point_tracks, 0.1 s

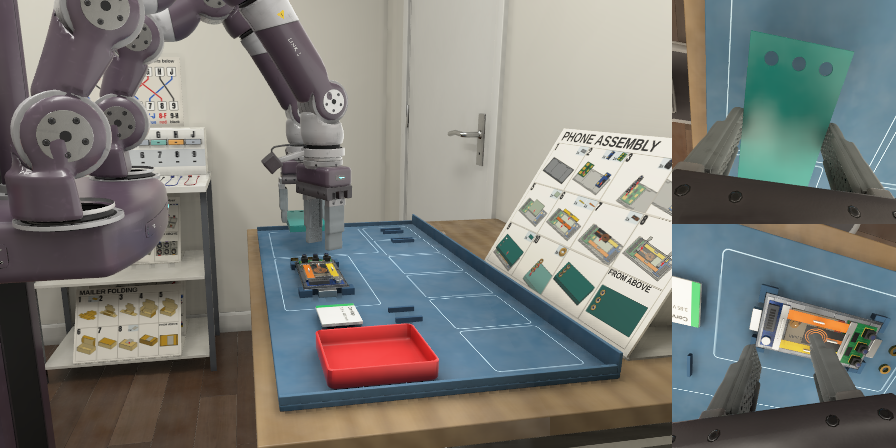R -21 24 913, 0 97 22, -57 -18 80, 49. L -69 -18 1186, 0 97 22, 99 -4 16, 75. Base. Camera 324, -1 -97 -22
0: (322.1, 165.8, 0.886)
1: (334.4, 241.8, 0.885)
2: (311.6, 233.4, 0.941)
10: (302.3, 159.2, 1.159)
11: (324.9, 213.7, 1.194)
12: (281.2, 215.4, 1.178)
base: (0.000, 0.000, 0.000)

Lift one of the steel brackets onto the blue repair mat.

0: (321.0, 169.8, 0.887)
1: (338.1, 245.4, 0.887)
2: (307.1, 237.5, 0.940)
10: (302.3, 159.2, 1.159)
11: (322.6, 213.8, 1.193)
12: (283.5, 215.2, 1.179)
